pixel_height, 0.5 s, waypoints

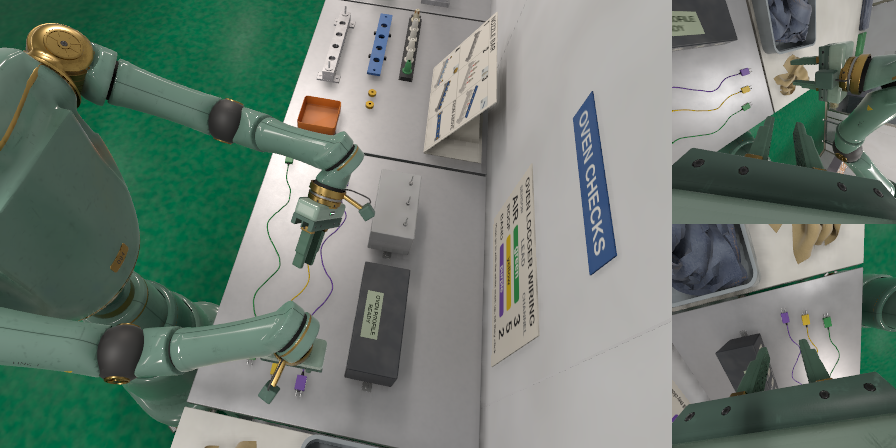R -45 882 203, 0 100 0, -98 0 19, 42. L -32 775 375, -29 69 -66, -49 -70 -52, 28. Base. Camera 1143, 3 86 51, 100 -4 0

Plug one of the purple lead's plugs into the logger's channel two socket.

R297376136 L305284242500500500500 B500500500
